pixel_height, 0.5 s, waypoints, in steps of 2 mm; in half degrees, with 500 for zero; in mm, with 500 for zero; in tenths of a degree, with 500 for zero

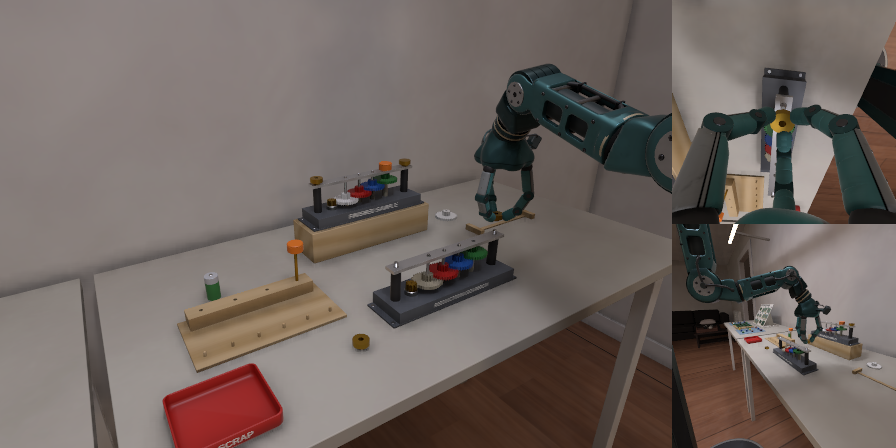R 292 323 771, 0 100 0, 11 0 -99, 19, tips 0 -19 151, 14 8 151, -15 9 151. Base. Camera 1257, -1 40 92, 100 3 0

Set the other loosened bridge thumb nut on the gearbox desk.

R481206465500500500485t500527484i472480478m528480477 B500500500
